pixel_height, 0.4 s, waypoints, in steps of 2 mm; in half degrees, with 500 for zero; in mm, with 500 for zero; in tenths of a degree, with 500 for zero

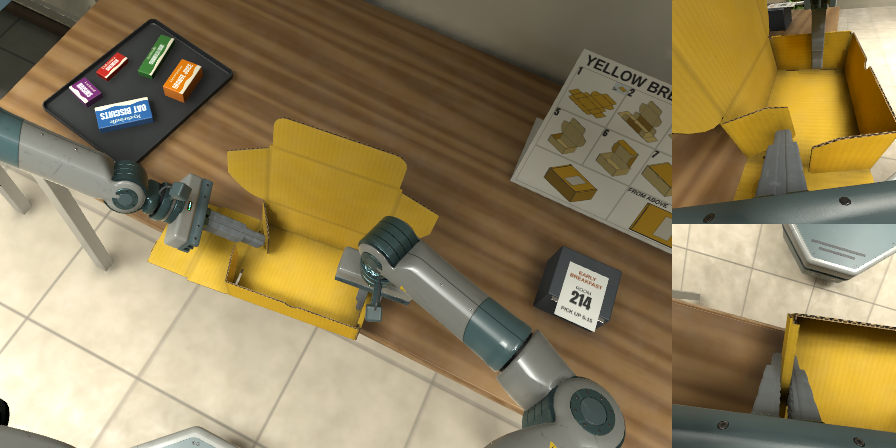R 148 1057 365, 0 100 0, -94 0 33, 8. L -60 1045 482, 83 55 -9, -10 0 -99, 0. Base. Camera 1861, 8 89 45, 100 -9 0

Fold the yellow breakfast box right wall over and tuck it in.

R365304399500501500497 L269234409500484501500 B500500500
